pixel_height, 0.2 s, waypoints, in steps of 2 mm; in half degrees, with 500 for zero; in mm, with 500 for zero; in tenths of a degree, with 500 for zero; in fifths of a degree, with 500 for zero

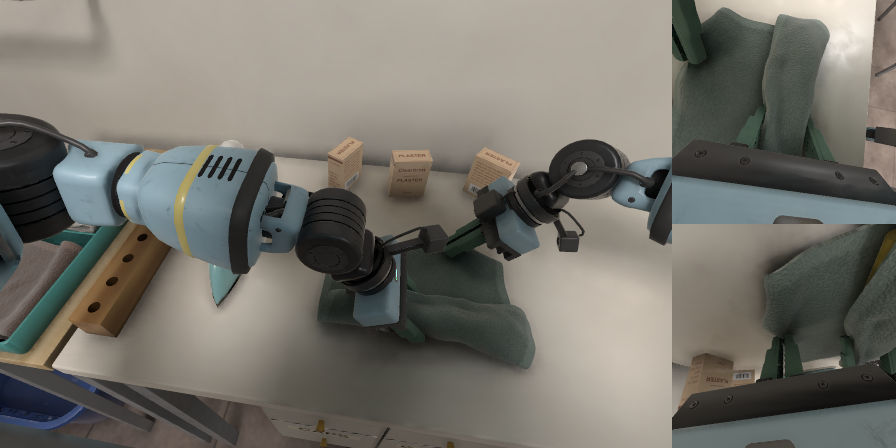R 191 426 327, -56 83 9, -15 0 -99, 5. L 113 437 211, 56 83 -6, -15 2 -99, 49. Base. Head 9 49. Camera 1281, 0 75 66, 100 0 0

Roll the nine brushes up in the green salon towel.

R451244428500500500502 L414315422500500500499 B500500500 E501500
